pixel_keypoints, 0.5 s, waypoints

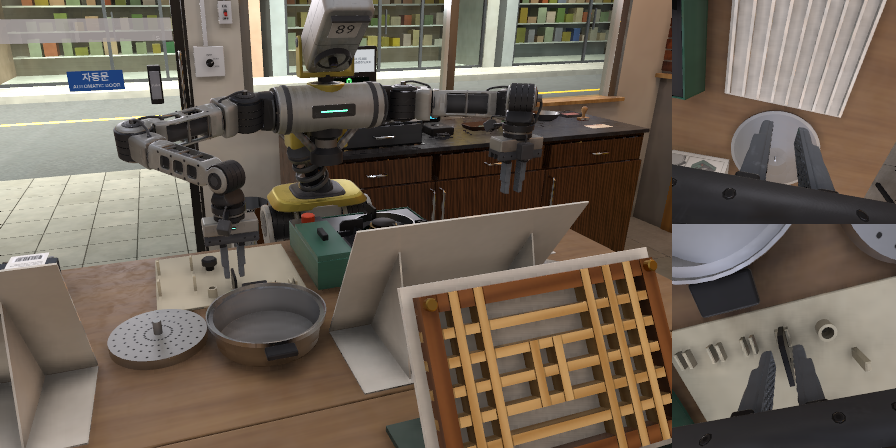R -218 100 1171, 1 93 36, -95 12 -27, 20. L 414 -87 1292, 1 93 37, 95 -12 28, 24. Base. Camera 564, -1 -93 -36

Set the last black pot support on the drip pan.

R393499504
